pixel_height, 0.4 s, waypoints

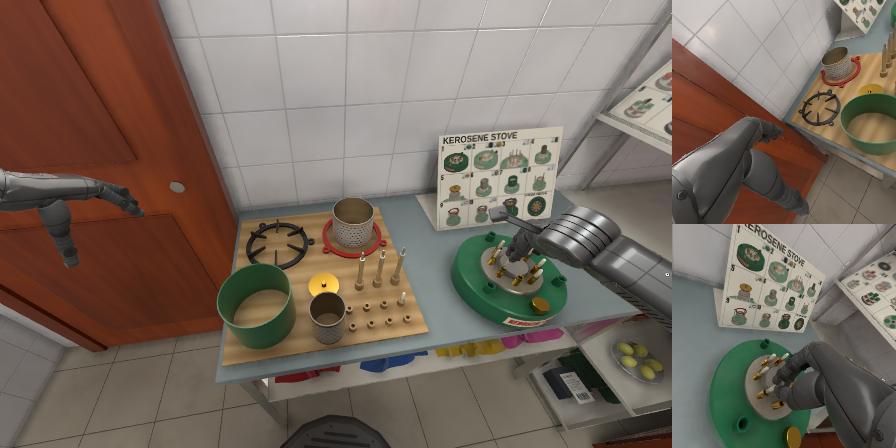R 406 468 366, 4 100 8, 56 -9 82, 0, tips 15 40 124, 24 52 126, 7 52 126, -10 42 58, -22 41 52. L -385 318 295, 0 100 1, -34 1 -94, 96, tips 15 12 123, 21 -106 124, 4 -106 125, -13 -107 122, -28 -104 102. Base. Head 5 45. Camera 631, 0 71 71, 100 0 0

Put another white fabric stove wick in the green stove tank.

R511257152501500500501t501506498i499497498m500498498r500499501l500500500 L105232313t500500500i500500500 B500500500
